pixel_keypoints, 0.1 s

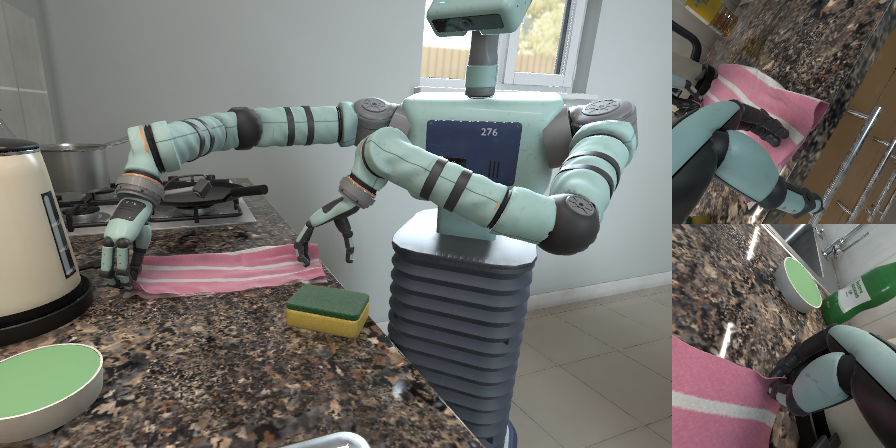R -291 81 562, -9 96 26, -11 25 -96, 0, tips 13 37 102, 18 48 104, 3 45 103. L -14 59 698, 4 96 28, 100 -5 2, 61, tips 13 -2 105, 18 -76 105, 4 -77 105. Camera 266, 2 -96 -28

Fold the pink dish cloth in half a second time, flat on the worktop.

R291460500301577509287591491t500488502i500506501m500509502 L488451500513549500470553501t500500500i499500500m500501500
